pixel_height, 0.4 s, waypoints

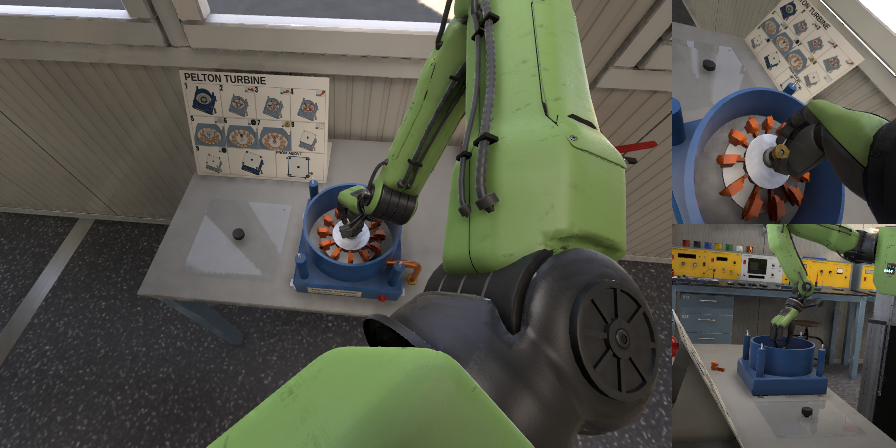R 37 572 365, 4 100 -3, -43 4 90, 21, tips 15 27 125, 24 63 126, 7 63 126, -10 40 66. Base. Head -37 57. Camera 707, 0 84 54, 100 0 0

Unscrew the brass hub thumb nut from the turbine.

R351223136496487499482t502516495i498493497m499492496r500500497 B500500500
